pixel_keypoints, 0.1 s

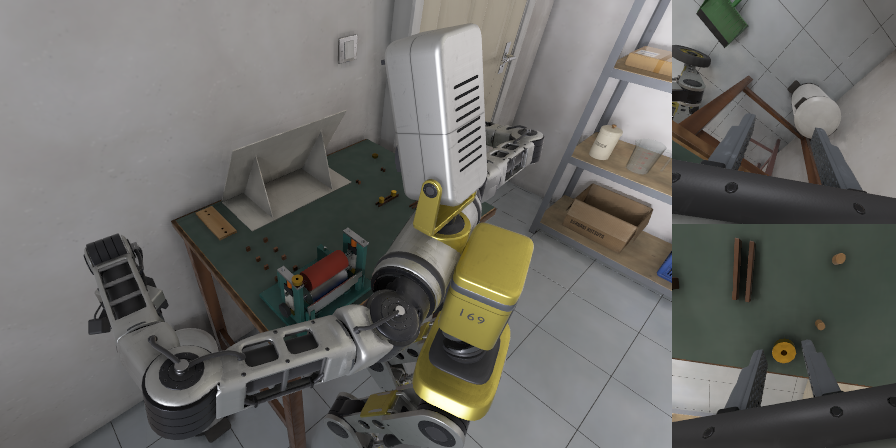R 367 -177 1408, -2 76 65, -90 -30 32, 38. L -375 211 766, -3 76 65, -95 -23 23, 60. Base. Camera 805, 2 -76 -65

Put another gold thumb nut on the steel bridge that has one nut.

R604387505 L293598500 B500500500
